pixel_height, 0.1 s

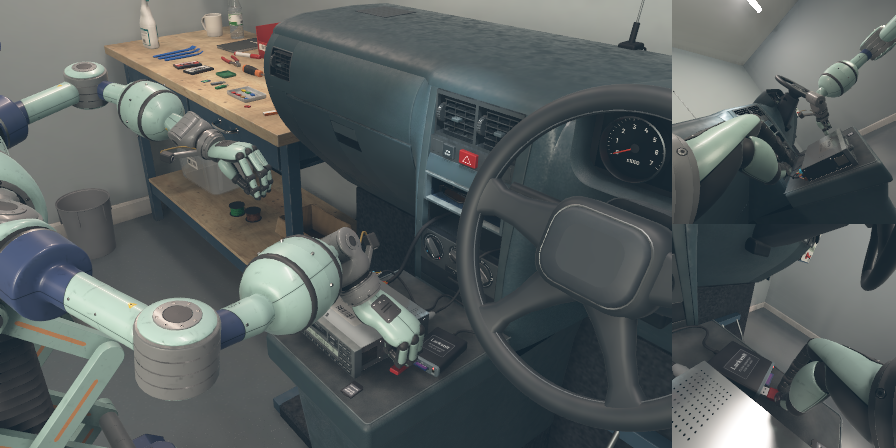R 94 681 768, 10 99 13, 74 1 -67, 0, tips 15 37 123, 17 53 124, 6 45 64, -10 43 57. L -172 538 1103, 50 79 -36, -64 61 46, 0, tips 14 -45 123, 22 -52 126, 4 -50 125, -12 -51 122. Camera 713, -1 49 87, 100 2 0

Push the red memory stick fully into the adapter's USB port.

R403358031500501500500t500503499i500498499m500500500r500500500 L256192175t501496498i499506498m500502499r500500500
